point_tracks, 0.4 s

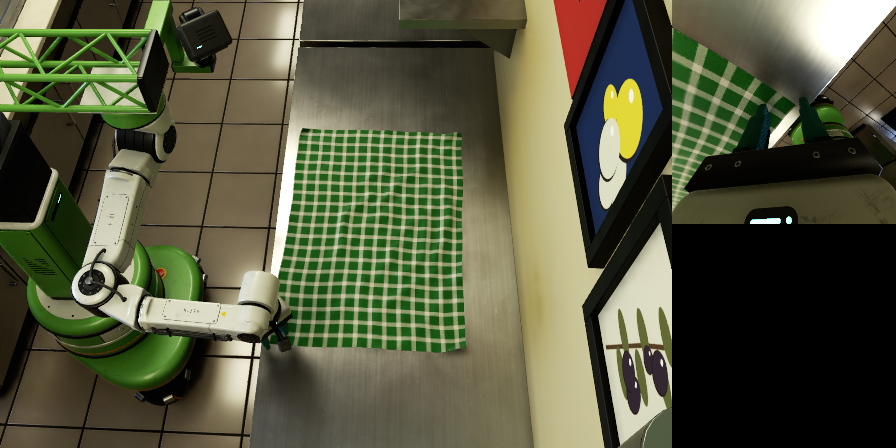R -142 256 1527, 6 53 85, -76 57 -31, 42. Camera 2339, -5 -54 -84
0: (265.4, 312.9, 1.426)
1: (283.6, 326.4, 1.537)
2: (262.2, 343.3, 1.518)

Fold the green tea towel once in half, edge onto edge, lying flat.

0: (266.3, 315.9, 1.438)
1: (283.3, 329.7, 1.548)
2: (264.6, 344.6, 1.531)
